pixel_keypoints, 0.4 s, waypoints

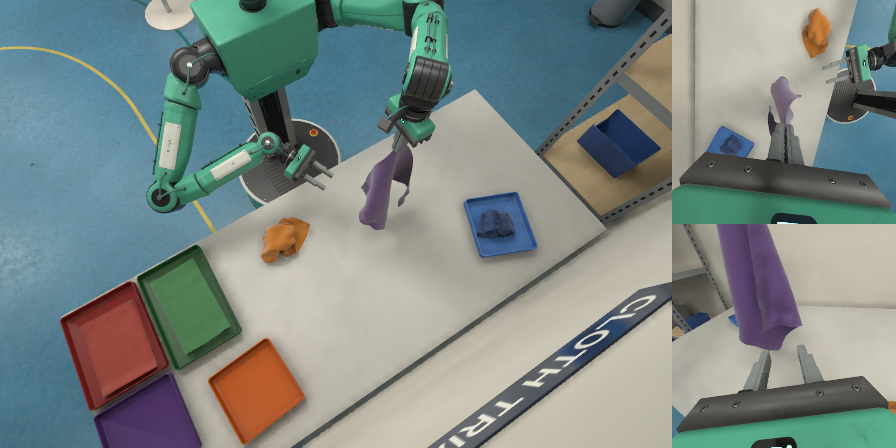R -33 -139 1155, 84 54 9, -49 81 -31, 39. L 150 -188 871, -10 41 91, -53 -79 30, 2. Base. Camera 2015, -1 -35 -94

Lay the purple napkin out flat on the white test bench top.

R491392558520421514508434521 L575331500559379499562385501 B500500500
